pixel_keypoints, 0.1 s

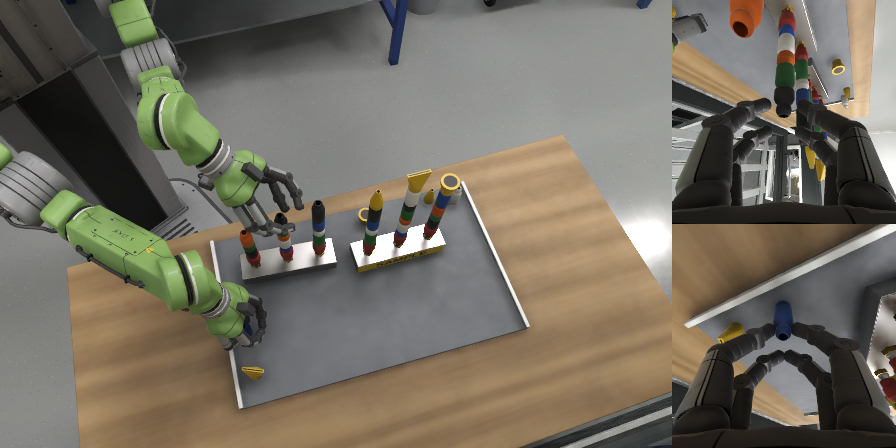R -162 200 935, 26 46 85, 12 -89 44, 16, tips 18 -16 146, 18 16 146, -18 7 146, -18 -7 146. L -88 -14 847, 60 53 61, 29 -85 45, 28, tips 19 21 147, 18 -22 147, -18 -21 147, -18 22 147. Base. Camera 992, 1 -45 -89

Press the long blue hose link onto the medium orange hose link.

R387623500415660504416645496t500506498i500492498m500492497r500508497 L400426500454472499445502502t500500500i500500500m500500500r500500500 B500500500
